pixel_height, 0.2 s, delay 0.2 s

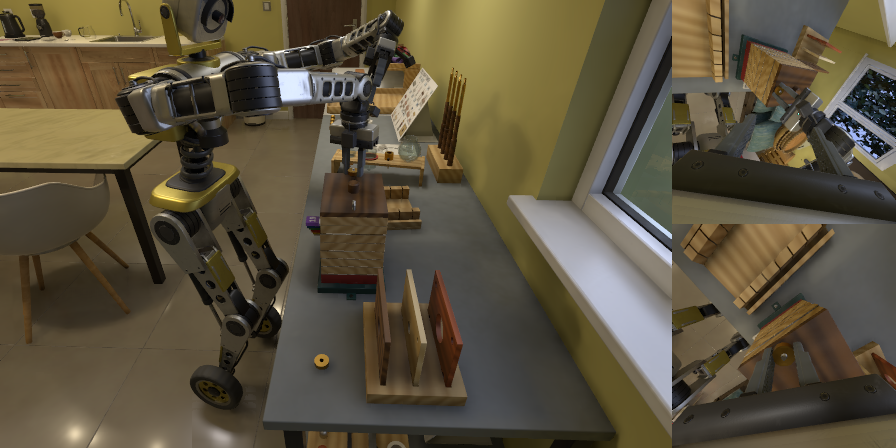R 46 408 875, 0 100 0, 91 0 -41, 27. L 100 244 1024, -25 68 -70, 13 -69 -71, 75. Base. Camera 653, 0 55 84, 100 0 0

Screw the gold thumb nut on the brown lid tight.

R352169245501501501514 L372089409 B500500500
